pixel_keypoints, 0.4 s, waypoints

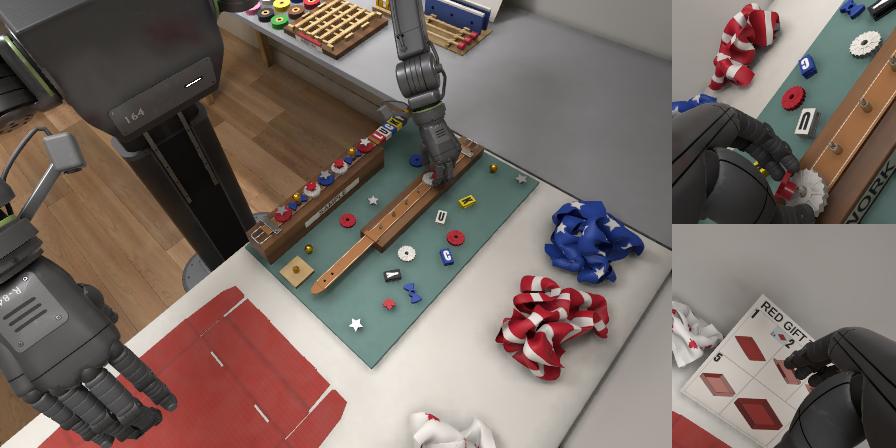R -167 111 333, 9 55 83, 67 59 -46, 81, tips 13 -10 103, 18 89 104, 3 89 105, -11 90 102, -24 88 86. L 202 -105 846, 9 55 83, -46 -72 52, 25, tips 13 -21 104, 20 -57 105, 5 -60 105, -8 -34 55, -18 -33 50. Base. Camera 723, -9 -55 -83

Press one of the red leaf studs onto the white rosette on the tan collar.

R193614500 L602361500590416498600433503t500494500i500506500m500499500r500500500l500500500 B500500500
